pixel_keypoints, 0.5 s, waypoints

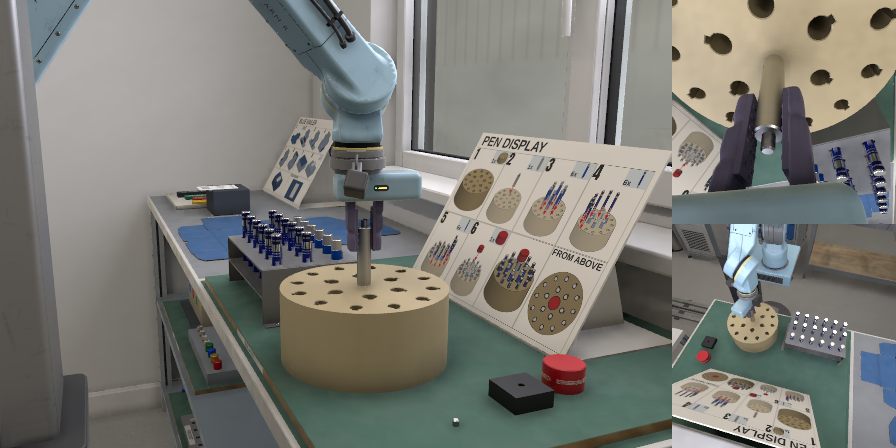R 27 21 806, 1 98 20, -99 4 -17, 18. Camera 350, 0 -98 -20

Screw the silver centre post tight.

R520381505533523498508522512
